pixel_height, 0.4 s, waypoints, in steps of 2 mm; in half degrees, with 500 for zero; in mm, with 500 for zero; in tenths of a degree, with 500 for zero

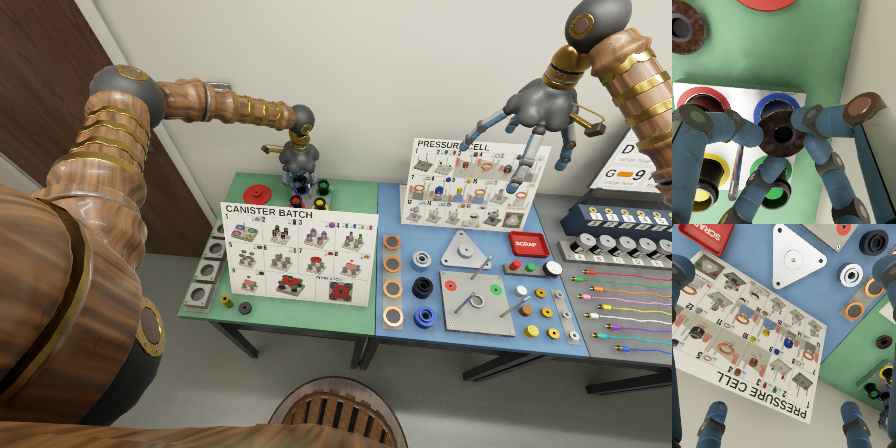R 424 485 545, 0 100 0, -95 0 31, 195, tips 0 -110 179, 109 0 179, 0 109 179, -109 0 179. L -138 785 755, -13 98 14, -69 -19 69, 34, tips 0 23 175, 22 -18 168, -20 -31 176, -25 15 175. Base. Camera 1721, 0 82 58, 100 0 0

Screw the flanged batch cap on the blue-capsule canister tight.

R509153618500500500500t500500500i500500500m500500500r500500500 L300178468500478501487t500493496i490516500m517523489r516488491 B500500500
